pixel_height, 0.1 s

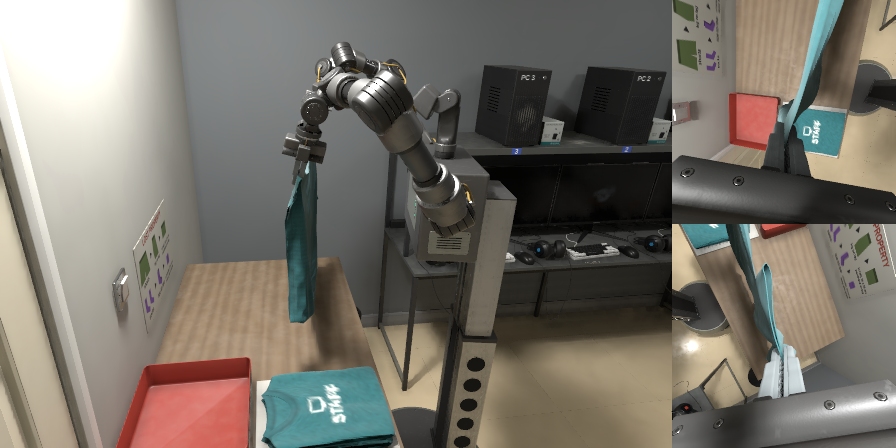R -83 313 1675, -27 94 -21, -96 -27 3, 3. L -101 373 1190, -24 97 10, 97 24 1, 3. Base. Camera 1025, 1 39 92, 100 -2 0

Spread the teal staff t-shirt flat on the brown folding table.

R311125712500500500497 L296179652500500500497
